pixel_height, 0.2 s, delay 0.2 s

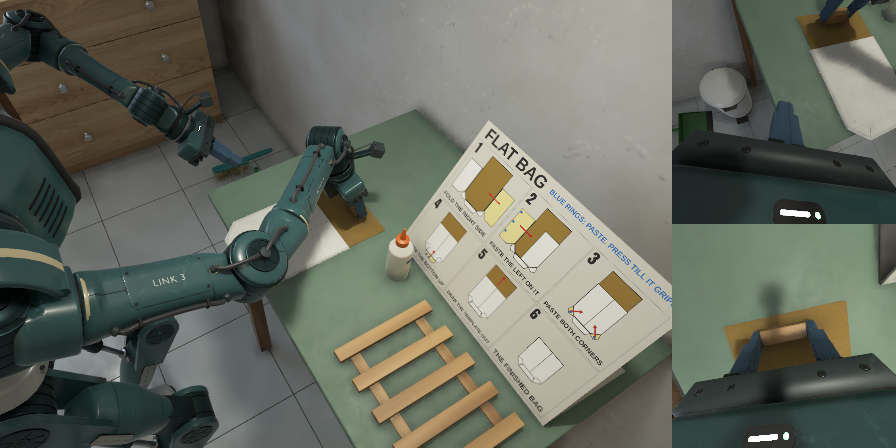R 46 816 700, 27 95 15, 51 0 -86, 59. L -215 780 786, 71 71 0, 0 0 -100, 0. Base. Camera 837, 1 79 62, 100 -1 0

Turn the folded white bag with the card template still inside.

R352198034502502497490 B500500500
